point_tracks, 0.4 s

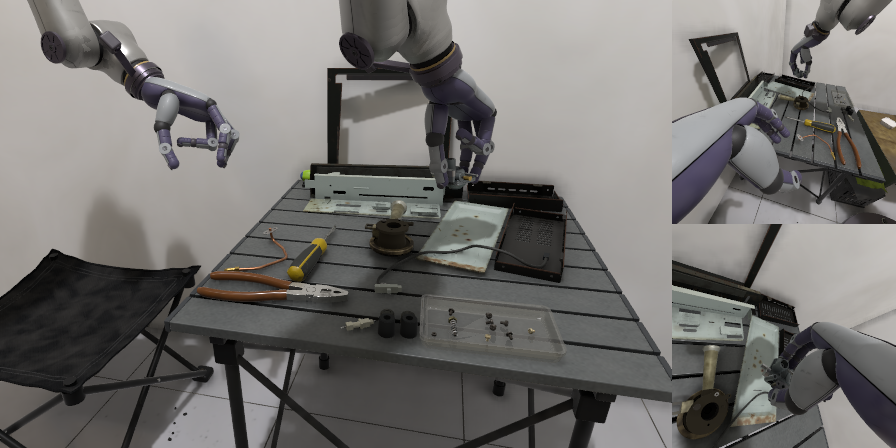R 172 -71 663, 4 97 25, 78 -19 60, 41, tips 17 24 137, 25 82 138, 5 82 138, -11 28 70. L -217 -104 719, 19 95 -23, -95 13 -28, 56, tips 16 -16 137, 26 -88 138, 6 -88 138, -11 -31 88. Camera 320, -1 -91 -40
0: (456.0, 87.3, 0.633)
1: (440.4, 176.5, 0.645)
2: (466.7, 171.3, 0.681)
3: (0.017, 0.024, 0.137)
4: (0.025, 0.082, 0.138)
5: (0.005, 0.082, 0.138)
6: (-0.011, 0.028, 0.070)
10: (187.4, 88.9, 0.747)
11: (171.1, 159.0, 0.709)
12: (221.2, 154.9, 0.730)
13: (0.016, -0.016, 0.137)
14: (0.026, -0.088, 0.138)
15: (0.006, -0.088, 0.138)
16: (-0.011, -0.031, 0.088)

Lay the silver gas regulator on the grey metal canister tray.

0: (466.4, 85.6, 0.626)
1: (450.5, 173.0, 0.666)
2: (473.7, 166.2, 0.686)
3: (0.020, 0.059, 0.125)
4: (0.024, 0.063, 0.133)
5: (0.005, 0.064, 0.132)
6: (-0.011, 0.028, 0.071)
10: (187.4, 88.9, 0.747)
11: (171.0, 159.0, 0.709)
12: (221.3, 154.9, 0.730)
14: (0.026, -0.087, 0.138)
